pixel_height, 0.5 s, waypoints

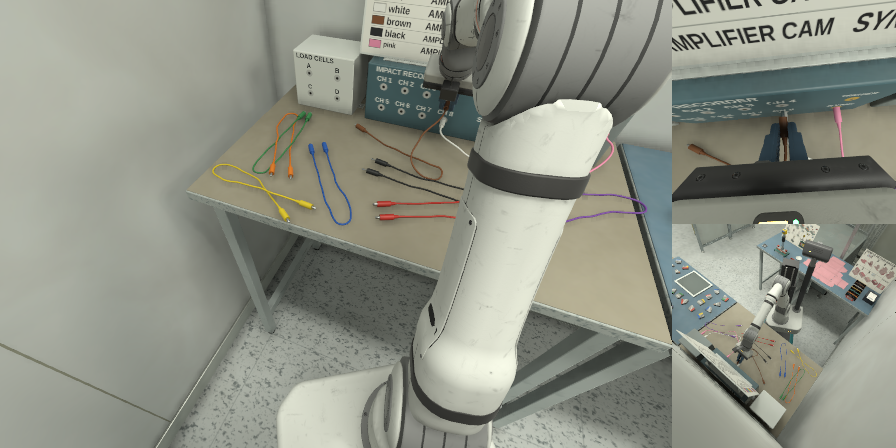R 254 369 680, 19 87 46, 92 0 -39, 11. Base. Head -10 49. Camera 475, 0 76 65, 100 0 0

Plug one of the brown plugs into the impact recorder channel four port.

R448099104500500500489 B499500500
